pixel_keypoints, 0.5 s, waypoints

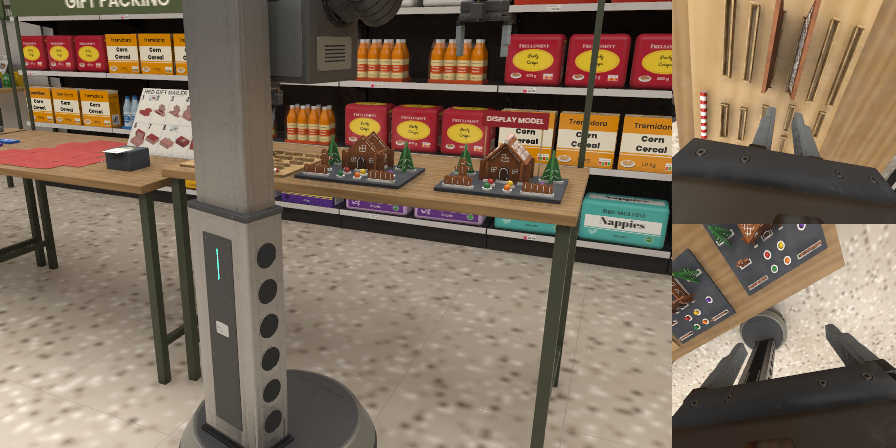R 366 -433 1477, 0 95 31, 76 20 -62, 110. L -241 -352 2084, -10 93 35, 42 -27 86, 24. Base. Camera 1285, 0 -95 -31

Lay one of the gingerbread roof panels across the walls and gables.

R647166500 L418305521419353521412355521 B500500500
